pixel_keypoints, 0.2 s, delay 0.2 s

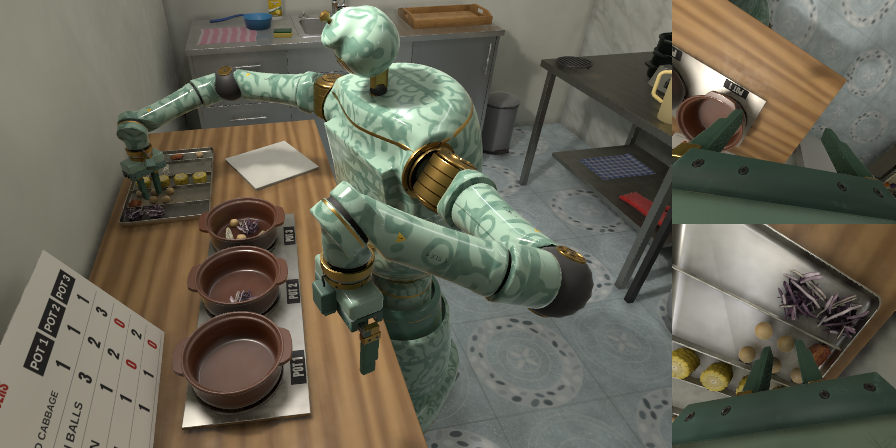R -546 -93 1395, 1 80 60, -64 47 -61, 32. L 16 161 688, 1 80 60, 45 53 -72, 110. Base. Camera 794, -1 -80 -60

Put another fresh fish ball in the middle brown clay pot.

R306400502 L510573500 B500500500
